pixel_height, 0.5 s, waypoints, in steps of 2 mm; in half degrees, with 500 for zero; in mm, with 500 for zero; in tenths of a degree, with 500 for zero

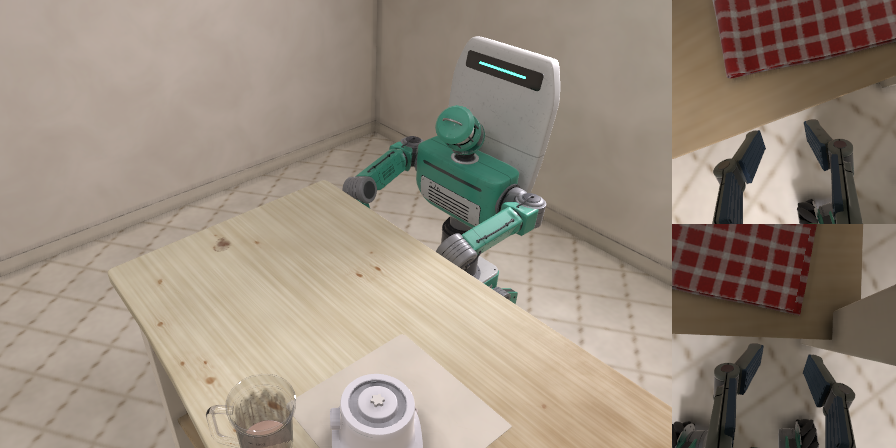R 27 1678 1689, -34 92 -19, -48 0 88, 44. L 166 1681 1506, -35 92 -20, -48 0 88, 43. Base. Camera 2040, -1 58 81, 100 2 0

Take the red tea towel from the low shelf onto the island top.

R335335165496500506497 L365375165495500510499 B500500500
